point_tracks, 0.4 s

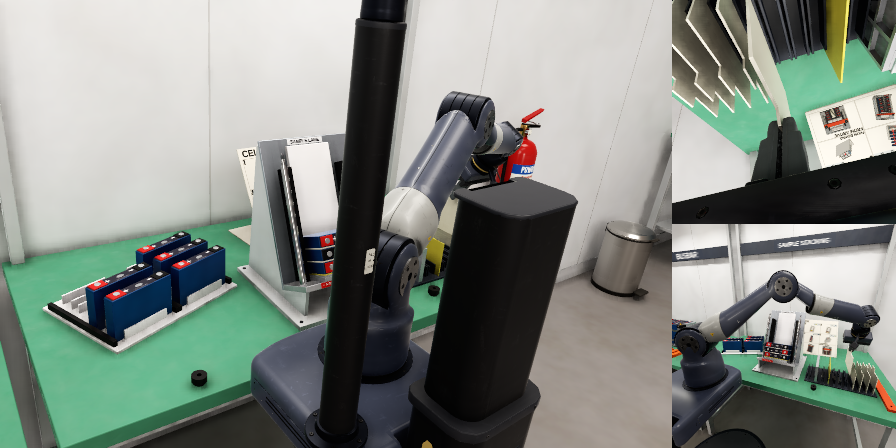R 327 -81 1511, -39 56 73, -81 18 -57, 2. Base. Camera 704, 8 -91 -40
0: (479.3, 165.3, 1.424)
1: (456.7, 192.7, 1.517)
2: (451.3, 193.9, 1.505)
base: (0.000, 0.000, 0.000)

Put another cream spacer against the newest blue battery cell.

0: (484.0, 157.4, 1.390)
1: (457.5, 182.5, 1.486)
2: (453.1, 184.5, 1.474)
